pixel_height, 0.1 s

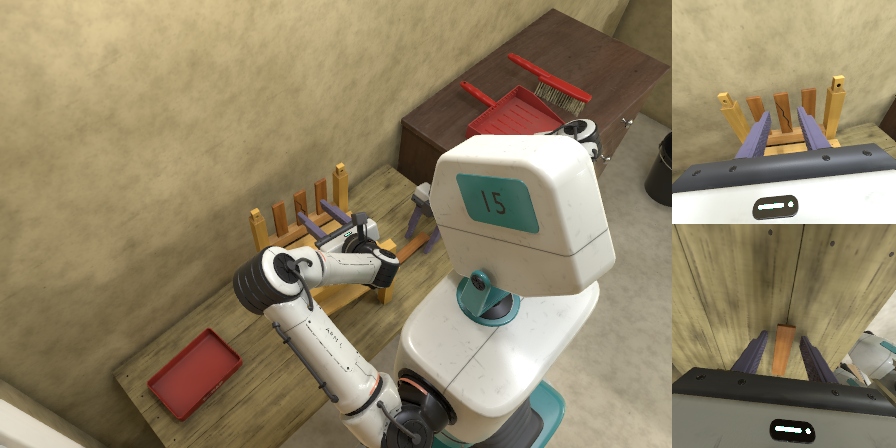R 218 1300 837, -25 94 -24, 69 0 -73, 60. L -63 998 723, -53 34 77, 82 0 57, 50. Base. Camera 1321, -1 82 57, 100 1 0

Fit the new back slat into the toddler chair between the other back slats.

R417241021500500500460 L313211324
